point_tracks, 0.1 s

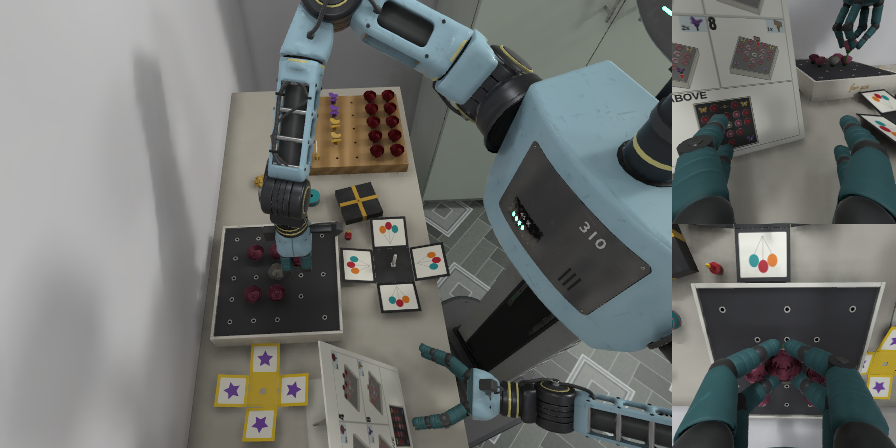R -77 71 849, 1 52 85, 5 85 -52, 3, tips 19 -11 129, 19 8 129, -19 12 130, -19 -8 129. L 166 307 782, -94 -2 33, 20 -83 52, 112, tips 19 66 131, 19 -66 131, -19 -66 131, -19 66 131. Base. Camera 1642, -1 -53 -85
0: (291.6, 227.6, 0.746)
1: (297.6, 252.6, 0.855)
2: (297.6, 262.4, 0.843)
3: (0.019, -0.011, 0.129)
4: (0.019, 0.008, 0.129)
5: (-0.019, 0.012, 0.130)
6: (-0.019, -0.008, 0.129)
10: (490.7, 395.4, 0.742)
11: (425.9, 350.8, 0.816)
12: (419.7, 423.1, 0.748)
13: (0.019, 0.066, 0.131)
14: (0.019, -0.066, 0.131)
15: (-0.019, -0.066, 0.131)
16: (-0.019, 0.066, 0.131)
base: (0.000, 0.000, 0.000)

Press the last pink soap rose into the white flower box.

0: (292.6, 232.6, 0.758)
1: (298.1, 257.7, 0.865)
2: (298.1, 266.4, 0.854)
3: (0.018, -0.005, 0.127)
4: (0.021, 0.007, 0.129)
5: (-0.017, 0.001, 0.125)
6: (-0.017, -0.006, 0.129)
10: (490.7, 395.2, 0.743)
11: (425.9, 350.5, 0.816)
12: (419.6, 422.8, 0.748)
